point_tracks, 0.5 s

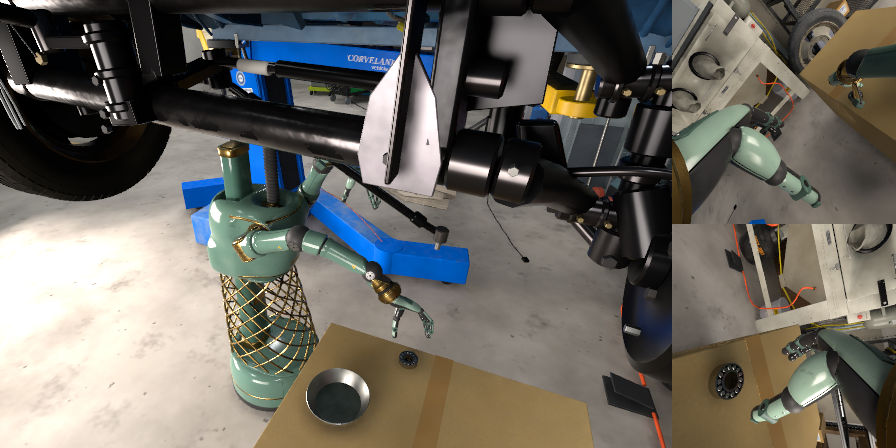R 201 292 1005, 6 99 10, 100 -5 -5, 74, tips 13 -4 104, 18 83 105, 4 83 105. L 70 -63 1113, -1 87 49, -92 -20 34, 81, tips 13 10 103, 18 -89 104, 3 -89 105. Camera 1462, 1 -87 -48
0: (408.4, 288.6, 0.993)
1: (392.4, 333.1, 1.008)
2: (428.0, 331.7, 1.003)
3: (0.013, -0.004, 0.104)
4: (0.018, 0.083, 0.105)
5: (0.004, 0.083, 0.105)
10: (360.2, 163.0, 1.055)
11: (342.8, 198.6, 1.130)
12: (374.8, 204.7, 1.096)
13: (0.013, 0.010, 0.103)
14: (0.018, -0.089, 0.104)
15: (0.003, -0.089, 0.105)

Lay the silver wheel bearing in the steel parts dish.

0: (410.1, 298.4, 1.003)
1: (392.6, 341.0, 1.022)
2: (427.5, 340.8, 1.018)
3: (0.013, -0.004, 0.105)
4: (0.018, 0.082, 0.105)
10: (360.1, 162.9, 1.055)
11: (342.7, 198.6, 1.130)
12: (374.7, 204.7, 1.096)
